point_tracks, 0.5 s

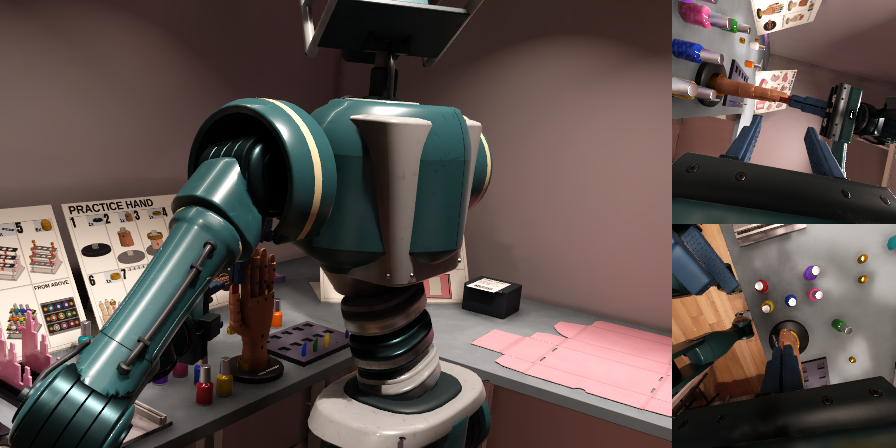R -177 93 1193, -10 97 20, -79 -20 58, 2. L -196 133 1088, 26 -16 95, 7 -98 -18, 56. Base. Camera 527, 7 -98 -18
0: (240.9, 209.4, 1.169)
1: (240.4, 276.6, 1.187)
2: (231.8, 273.6, 1.199)
10: (179.1, 327.3, 0.974)
11: (215.4, 282.2, 1.081)
12: (213.6, 326.9, 1.095)
base: (0.000, 0.000, 0.000)

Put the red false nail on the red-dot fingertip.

0: (240.5, 208.8, 1.167)
1: (242.5, 277.0, 1.182)
2: (229.2, 272.3, 1.201)
10: (179.1, 327.3, 0.974)
11: (215.4, 282.2, 1.082)
12: (213.6, 326.9, 1.095)
